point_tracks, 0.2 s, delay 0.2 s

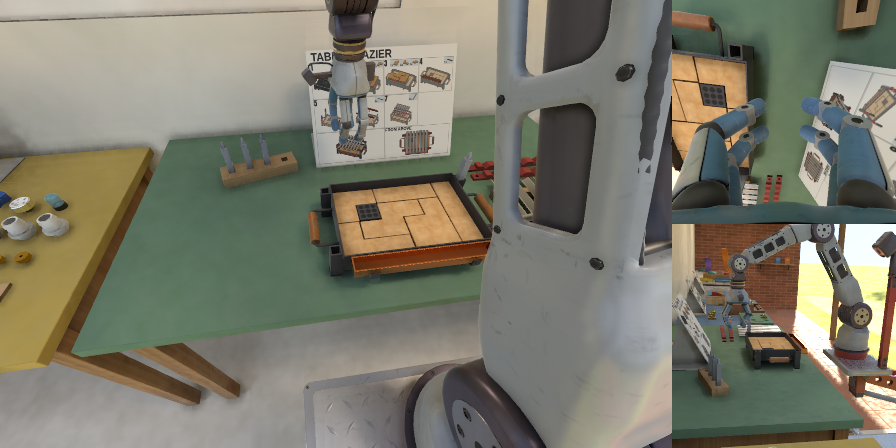R 25 -215 613, 0 65 76, -29 -73 62, 38, tips 18 -27 147, 18 27 147, -18 27 146, -18 -27 146. Base. Camera 503, 0 -65 -76
0: (347.5, 72.4, 0.521)
1: (349.9, 135.6, 0.595)
2: (341.9, 122.5, 0.631)
3: (0.018, -0.027, 0.147)
4: (0.018, 0.027, 0.147)
5: (-0.018, 0.027, 0.146)
6: (-0.018, -0.027, 0.146)
base: (0.000, 0.000, 0.000)

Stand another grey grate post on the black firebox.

0: (300.2, 70.1, 0.533)
1: (308.6, 132.4, 0.606)
2: (302.1, 119.7, 0.642)
3: (0.018, -0.028, 0.147)
